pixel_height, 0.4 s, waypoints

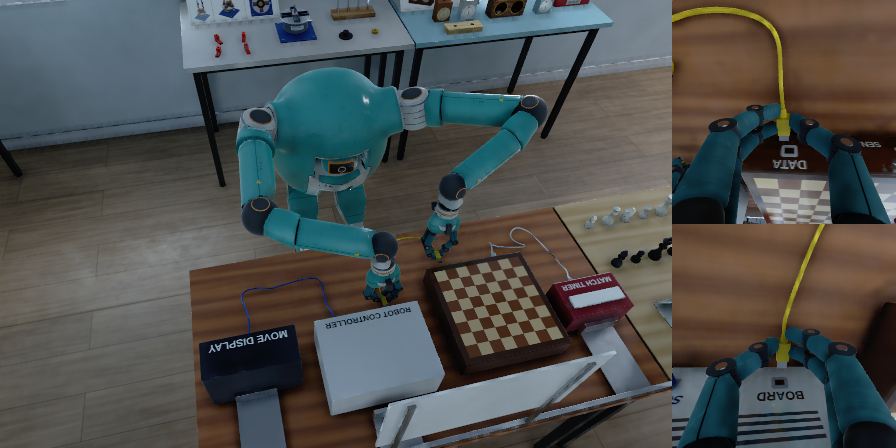R 156 1132 654, 10 99 1, 93 -10 35, 7, tips 0 -13 145, 12 9 146, -12 12 147. L 324 1133 806, -2 98 -19, 99 4 14, 7, tips 0 13 145, 12 -11 145, -12 -13 146. Base. Camera 1178, 2 78 62, 100 -2 0

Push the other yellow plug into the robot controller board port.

R385304047501500500493t500519491i500486494m500484493 L441258044500500500493t500482492i500513494m500515494 B500500500
